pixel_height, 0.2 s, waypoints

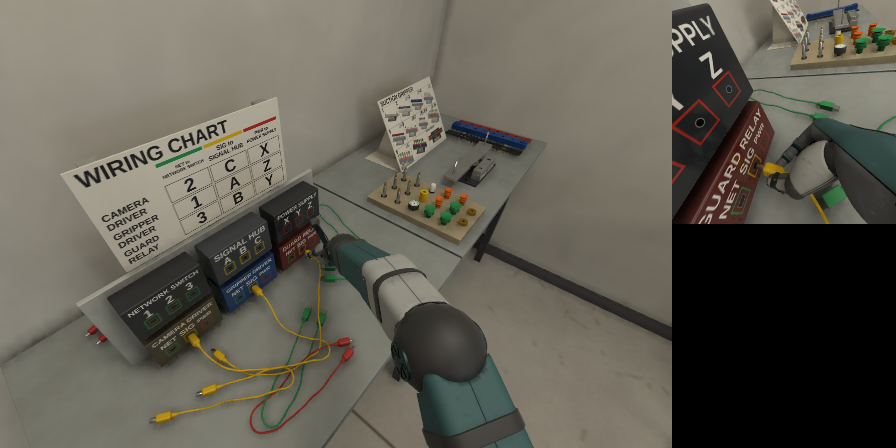R -66 660 620, -72 64 28, 62 39 69, 4, tips 16 33 125, 16 58 125, 7 46 62. Base. Head 46 41. Camera 710, 0 66 75, 100 0 0

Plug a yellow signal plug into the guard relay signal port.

R311253050503497499496t501518494i503482493m500500501 B501500500 E500500
